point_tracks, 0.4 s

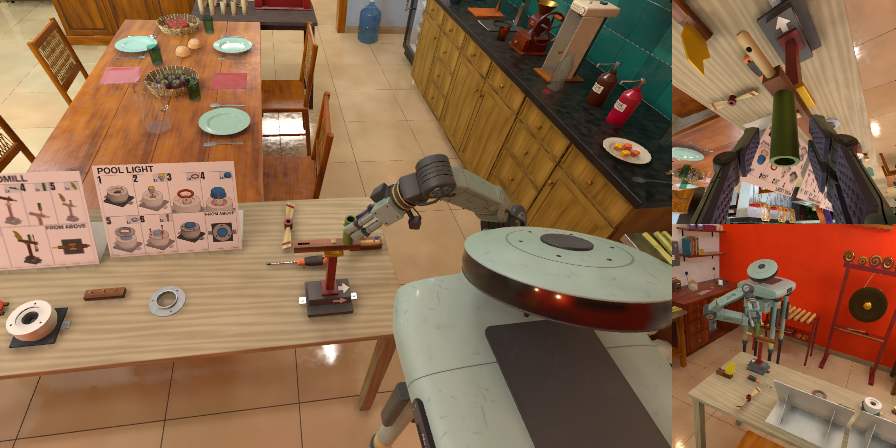R 55 -1 917, -58 38 72, -37 66 -65, 48. Base. Camera 1020, 7 -68 -73
0: (390.9, 202.2, 0.831)
1: (361.7, 213.8, 0.939)
2: (352.6, 231.9, 0.895)
base: (0.000, 0.000, 0.000)

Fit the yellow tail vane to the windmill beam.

0: (407.6, 192.9, 0.822)
1: (380.0, 211.8, 0.929)
2: (366.7, 221.6, 0.886)
